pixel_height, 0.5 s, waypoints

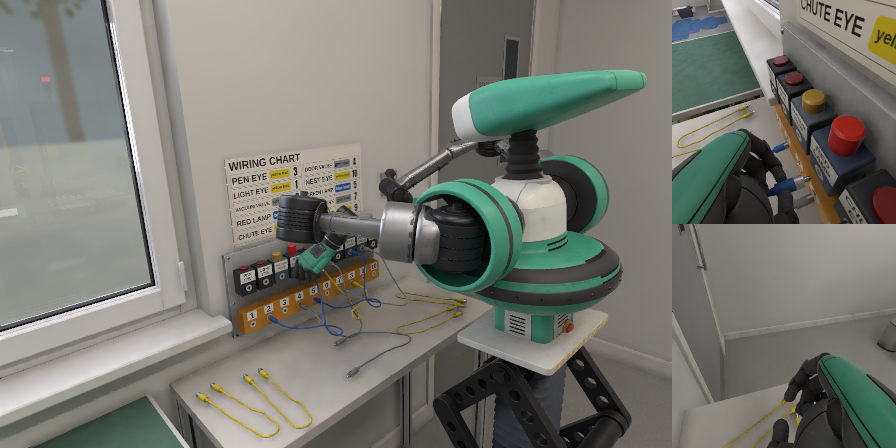R 237 384 1276, -6 85 53, 99 0 10, 10, tips 17 29 106, 17 65 108, 6 43 74, -10 40 66, -21 39 59. L -110 470 1133, -20 87 44, 77 -14 62, 2, tips 17 -34 106, 18 -57 108, 7 -45 62, -10 -43 56, -22 -42 51. Base. Camera 666, -1 27 96, 100 5 0

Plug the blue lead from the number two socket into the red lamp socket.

R415229282500500500501t500500500i500500500m500500500r500500500l500500500 L303276195499495499498t500494497i501507496m500500500r500500500l500500500
